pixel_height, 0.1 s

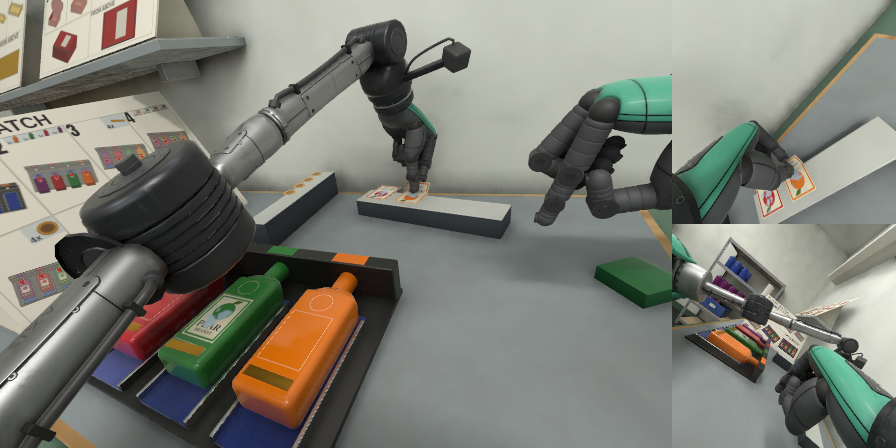R 155 136 236, -52 82 24, -74 -57 35, 0, tips 21 44 80, 18 48 125, 6 44 75, -10 40 67, -22 39 60. L 102 198 507, -15 97 -18, -61 -23 -75, 0, tips 15 -40 124, 17 -53 125, 6 -44 66, -10 -41 59, -22 -40 54. Base. Head 29 7. Camera 252, -8 44 90, 98 18 0

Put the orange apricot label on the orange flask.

R551211115t500501500i500500500m500499500r500500501l500500500 L415180059500500500501t501494498i501505499m500500500r500500500l500500500 B500500500
